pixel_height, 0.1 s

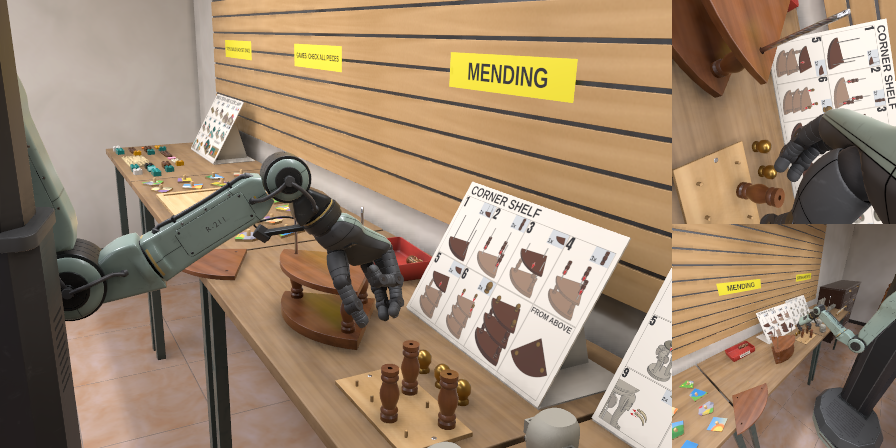R 61 437 965, 31 84 -44, 66 15 74, 49, tips 19 22 148, 31 90 150, 9 90 150, -13 48 79. Base. Camera 576, 0 29 96, 100 0 0

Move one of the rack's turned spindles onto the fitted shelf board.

R383313142510513502501t500500500i500501500m500500500r500500500
